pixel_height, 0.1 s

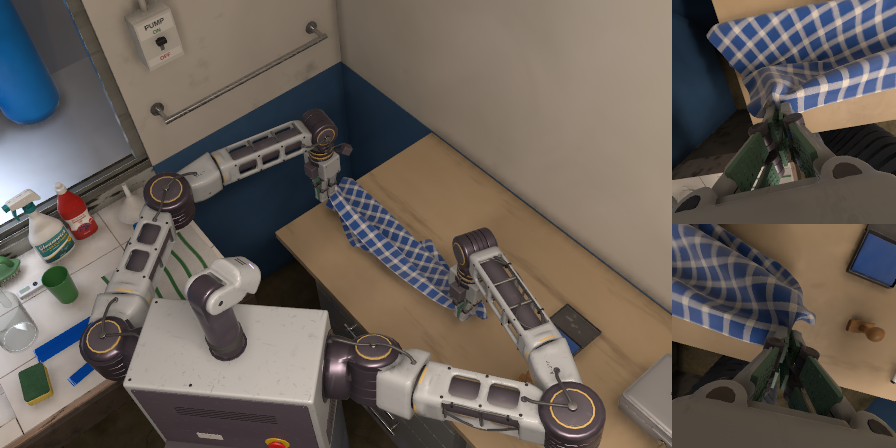R 188 1384 825, -2 100 -2, 63 -1 -78, 3. L -143 1384 1209, -2 100 -2, 69 0 -73, 3. Camera 1552, -6 78 62, 100 8 0

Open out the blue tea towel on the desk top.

R465308169500500500501 L324191168500500500503
